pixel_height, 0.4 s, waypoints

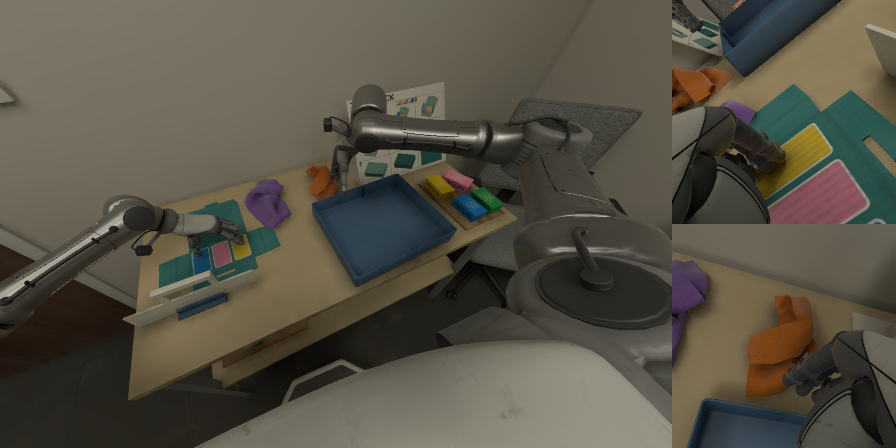R 7 444 521, -15 91 -39, -17 36 92, 104, tips 9 -10 133, 25 112 135, 6 113 135, -11 113 131. L -353 573 372, 2 100 2, -90 3 -44, 104, tips 9 10 133, 25 -112 135, 7 -113 135, -11 -113 131. Base. Camera 588, 0 78 63, 100 0 0

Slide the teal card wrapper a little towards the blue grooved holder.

R297195129509494488500t500500500i500500500r500500500 L219247013498501501500t500498501i500500500m501503501r500500500 B500500500
